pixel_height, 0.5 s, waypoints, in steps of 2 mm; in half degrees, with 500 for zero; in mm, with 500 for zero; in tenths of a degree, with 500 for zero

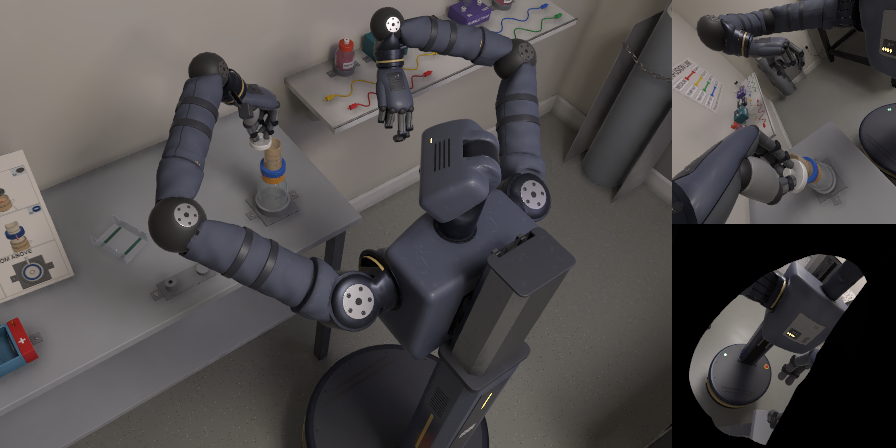R 214 1001 1074, 0 100 0, 26 0 -96, 44, tips 15 18 125, 23 76 125, 6 76 125, -10 40 66, -21 39 60. L -80 986 1012, 0 100 0, -81 -1 -58, 7, tips 15 -32 124, 21 -55 126, 3 -54 126, -12 -47 122, -27 -50 109. Base. Camera 2063, 6 78 62, 100 -8 0

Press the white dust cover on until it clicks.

R395126531500500500499t500501499i500500500m500500500r500500500l500500499 L272129532501500500493t499486495i499508497m501507496r500500500l500499500 B500500500
